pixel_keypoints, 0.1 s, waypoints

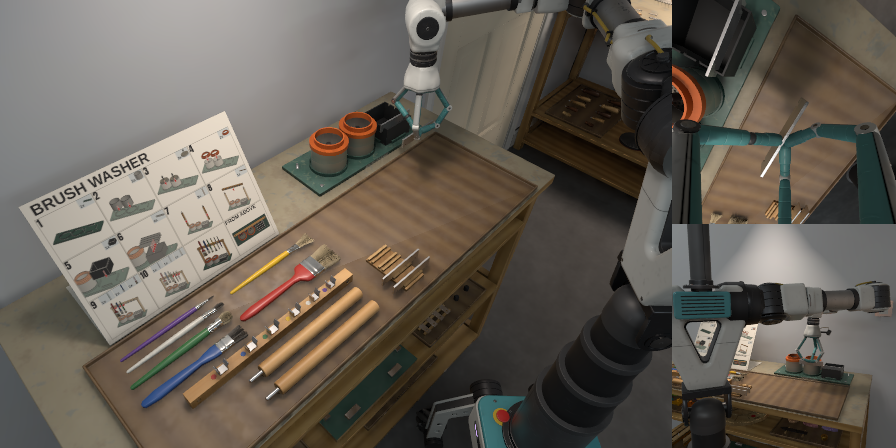R 206 -208 1242, 6 75 66, 69 44 -57, 1, tips 0 -8 166, 5 4 166, -4 4 167. Base. Camera 851, 2 -70 -72

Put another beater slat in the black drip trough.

R580288531576351529579354532t500507496i494496497m507495495 B500500499
